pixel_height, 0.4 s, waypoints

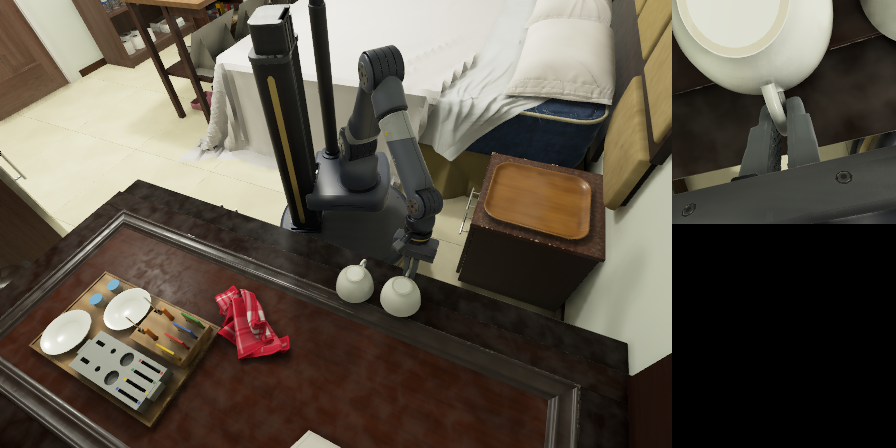R 136 834 530, -12 95 -28, -91 1 42, 8. Base. Camera 996, -6 75 65, 100 8 0

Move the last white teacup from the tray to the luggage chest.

R407277144499500501492 B500500500
